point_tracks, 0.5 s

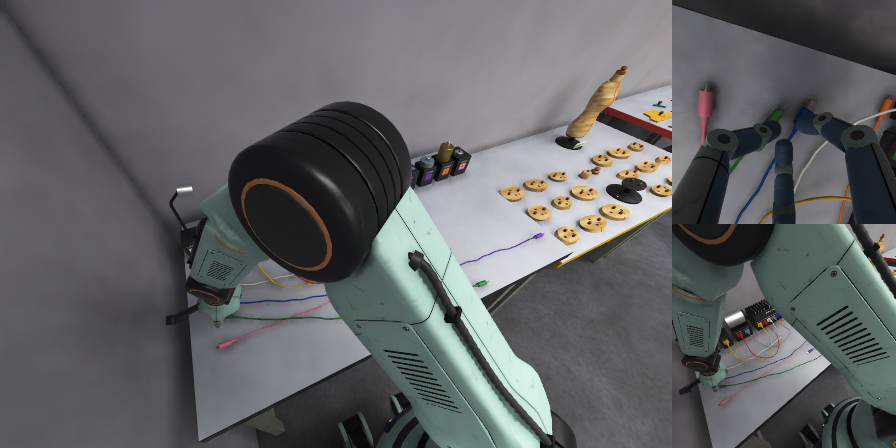R -287 211 655, -31 49 82, -10 -87 48, 17, tips 0 -12 147, 20 11 147, -12 7 147. Base. Camera 681, 0 -67 -75
0: (217.9, 294.5, 0.558)
1: (219.7, 314.8, 0.647)
2: (221.4, 299.8, 0.664)
3: (0.000, -0.012, 0.147)
4: (0.020, 0.011, 0.147)
5: (-0.012, 0.007, 0.147)
base: (0.000, 0.000, 0.000)

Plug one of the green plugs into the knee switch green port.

0: (204.7, 285.7, 0.559)
1: (217.1, 312.9, 0.643)
2: (222.1, 298.4, 0.665)
4: (0.021, 0.011, 0.146)
5: (-0.013, 0.006, 0.147)
